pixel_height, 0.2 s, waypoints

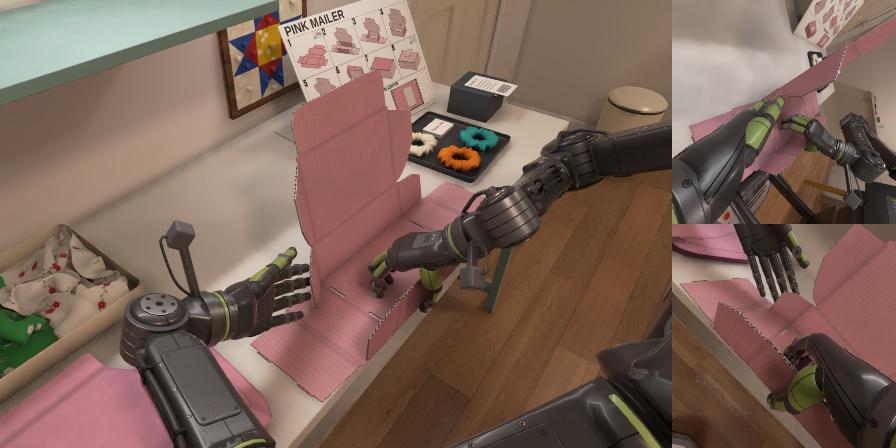R 109 581 518, -6 100 2, -92 -6 40, 57, tips 15 12 125, 20 84 125, 4 85 125, -12 78 122, -28 80 109. L -11 480 442, 99 5 9, 11 -57 -82, 30, tips 56 -104 75, 27 -144 96, 4 -154 101, -18 -145 97, -40 -123 85. Base. Camera 596, 0 64 77, 100 0 0

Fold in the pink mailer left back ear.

R403300006499500497498t500501500i500497500m500499501r500501500l500500500 L337288116502497505499t500500499i500501501m501502502r500500500l500500500 B500500500
